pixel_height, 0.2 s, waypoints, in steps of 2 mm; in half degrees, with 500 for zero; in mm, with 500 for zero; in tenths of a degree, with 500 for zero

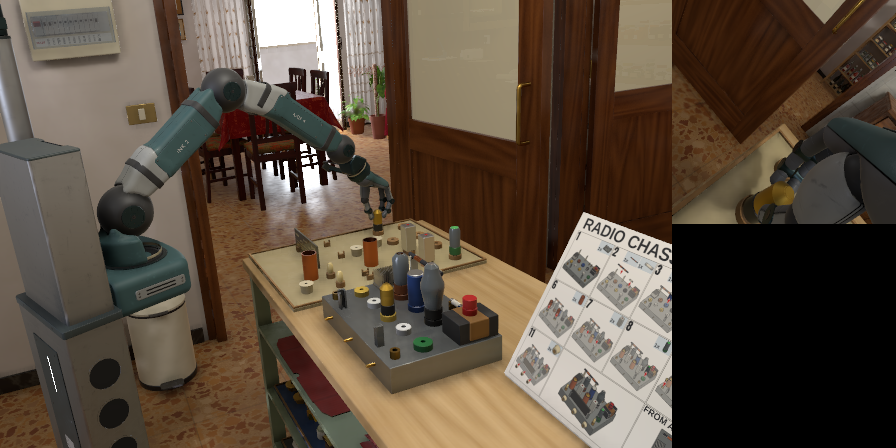R 70 533 1654, 0 100 0, 82 0 57, 19, tips 15 30 124, 21 64 125, 3 64 125. Base. Camera 1422, -3 32 95, 100 8 0

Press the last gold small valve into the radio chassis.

R375213444500500500485t501515495i500491497m501494498 B500500500
